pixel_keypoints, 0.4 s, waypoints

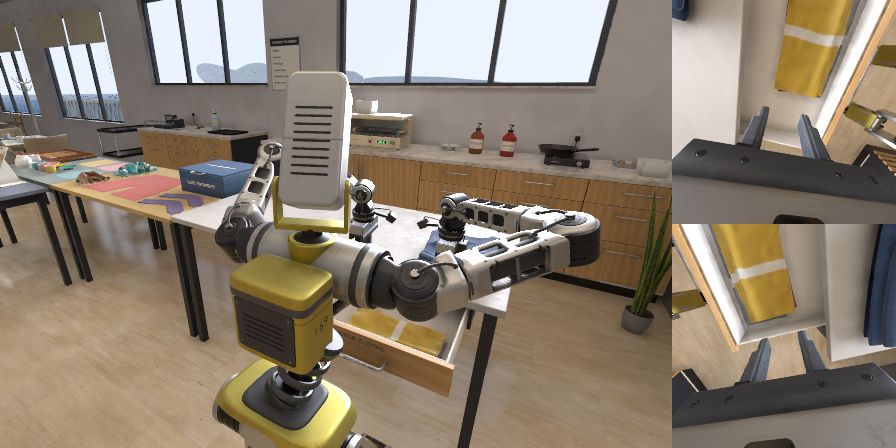R 310 142 968, 2 90 44, 49 -39 78, 39. L 90 94 1085, 5 91 42, -50 38 -78, 42. Base. Camera 1448, 1 -93 -37

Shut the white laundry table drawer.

R613505478604572477611553484 L526480481522539483530526483
